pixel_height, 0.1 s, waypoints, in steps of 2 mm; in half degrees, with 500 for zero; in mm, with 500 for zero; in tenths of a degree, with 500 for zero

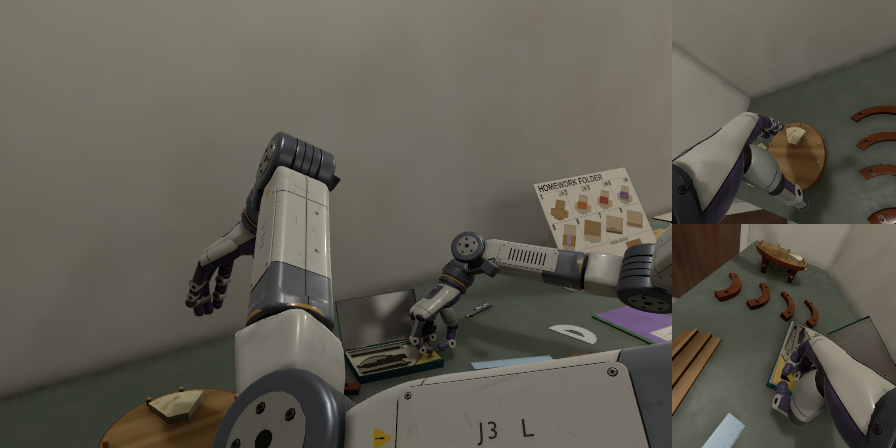R 174 515 886, 3 96 -27, -97 -5 -25, 3, tips 18 33 106, 19 58 108, 6 44 68, -10 41 61, -21 40 55. L -133 280 614, 0 100 0, 87 0 -49, 96, tips 15 12 123, 21 -106 124, 4 -106 125, -13 -107 122, -28 -104 102. Base. Camera 1296, -1 26 97, 100 4 0

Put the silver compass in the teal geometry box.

R434349395500500500499t500501500i500501500m500500502r500499504l500499504 L246309508 B500500501
